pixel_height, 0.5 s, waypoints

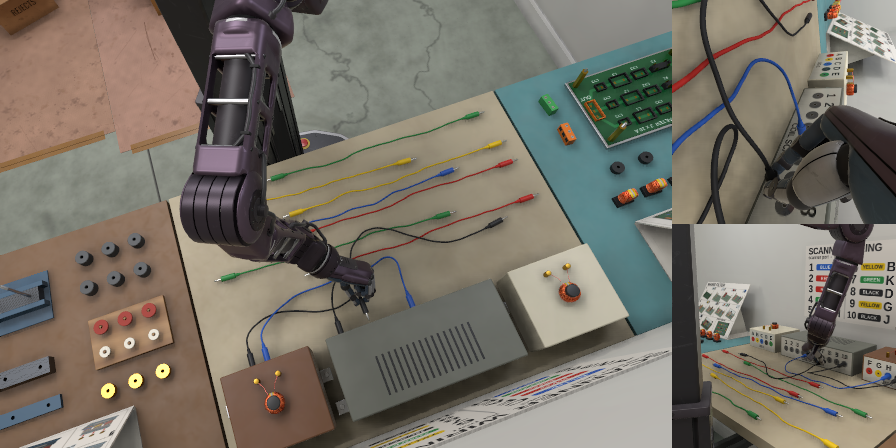R 6 922 193, 17 78 -61, 96 0 27, 1, tips 12 29 105, 14 48 107, 5 37 57, -9 35 50, -18 34 46. Base. Camera 965, -5 93 36, 100 5 0

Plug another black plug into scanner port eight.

R362301043500502500499t501509498i501490497m500500499r500500500l500500500 B500500500
